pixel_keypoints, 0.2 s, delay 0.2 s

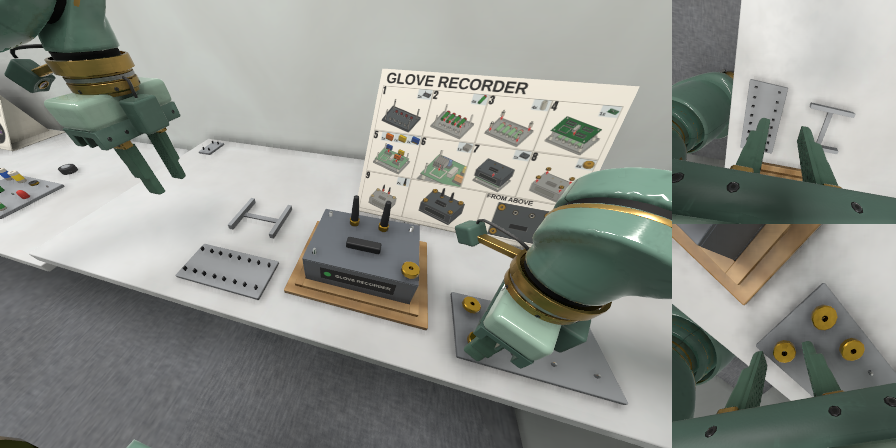R 202 154 308, 0 71 70, 72 -49 50, 40. L -261 -71 343, 0 71 70, 27 -68 69, 32. Base. Camera 1183, 0 -71 -70

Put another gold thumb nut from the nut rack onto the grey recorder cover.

R695611535634694532649651520 L274297500 B500500500
